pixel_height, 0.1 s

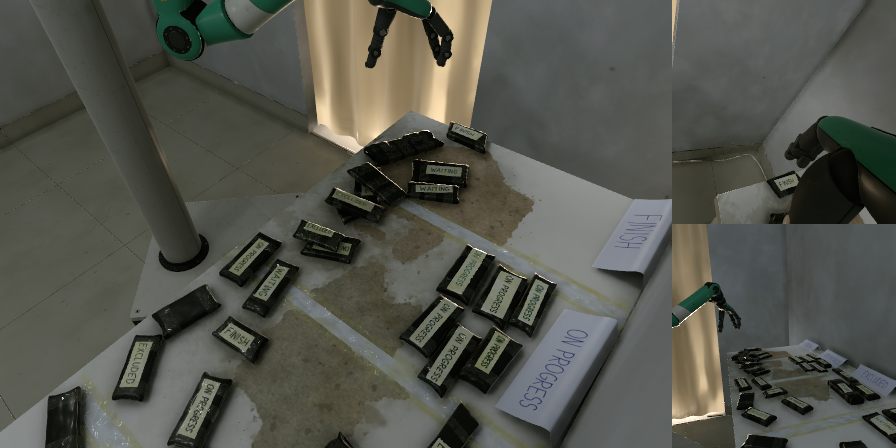R 114 477 915, 0 100 0, 100 0 6, 119, tips 21 -14 152, 30 130 154, 6 130 155. Camera 654, -5 73 68, 100 6 0

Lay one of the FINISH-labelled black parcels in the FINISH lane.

hold
